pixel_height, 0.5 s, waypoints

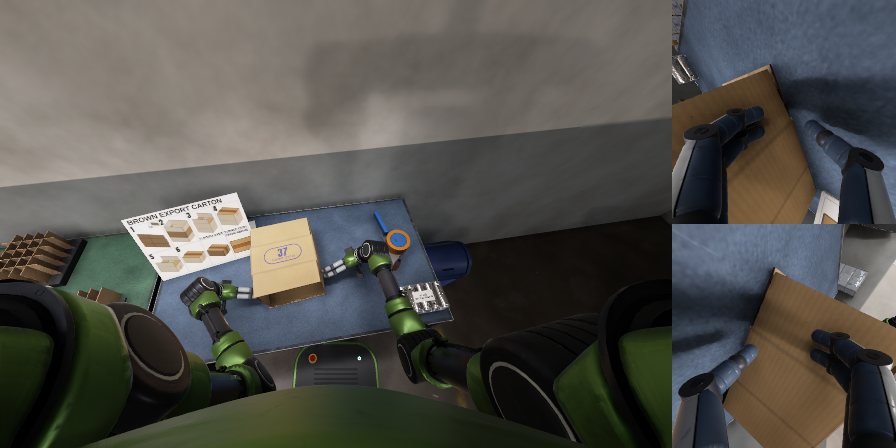R -30 882 343, -84 50 -22, -29 -75 -59, 59, tips 0 -39 146, 12 38 147, -12 37 147. L -329 911 258, 69 71 18, -73 64 25, 44, tips 0 32 146, 12 -30 147, -12 -29 147. Base. Head 0 57. Camera 961, 0 84 54, 100 0 0

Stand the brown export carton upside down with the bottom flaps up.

R326263103499501499504t500501500i500500500m500507500 L252287074501500500502t500500500i500499500m500493501 B500500500 E501500
